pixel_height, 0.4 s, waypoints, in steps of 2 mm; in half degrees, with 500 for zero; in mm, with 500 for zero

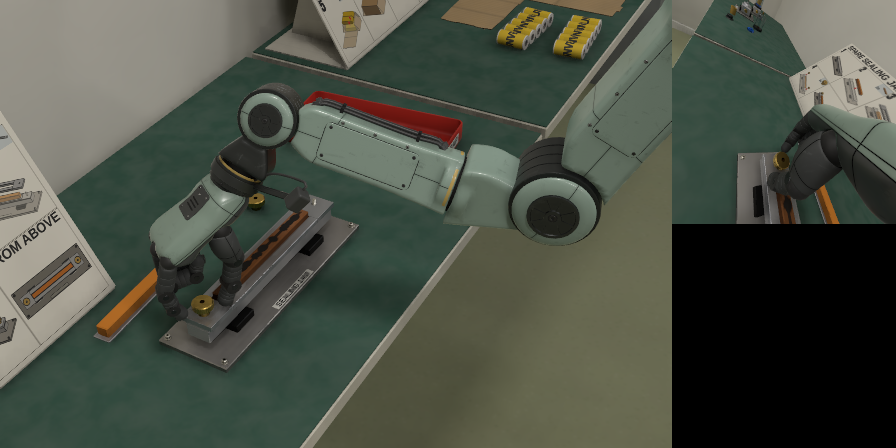R -200 816 909, 0 100 0, -91 0 -42, 23, tips 20 27 149, 20 86 150, 8 52 85, -13 48 76. Camera 1737, -2 61 79, 100 4 0

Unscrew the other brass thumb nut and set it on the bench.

R202301460500524500500t499500500i500500500m500500504r500500504
